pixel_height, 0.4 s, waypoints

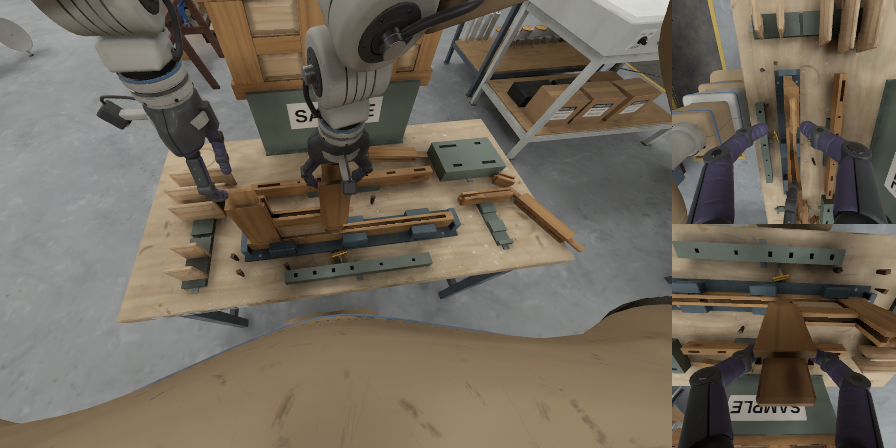R -1 347 283, -5 98 20, -99 -3 -13, 52, tips 0 -35 146, 0 34 147. L -189 297 245, -2 100 0, -12 0 99, 37, tips 0 27 146, 0 -26 146. Base. Camera 609, 0 88 48, 100 0 0

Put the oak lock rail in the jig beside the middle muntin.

R335182258500500500485t500510498i500484497 L222179312500500500499t500500500i500500500 B500500500
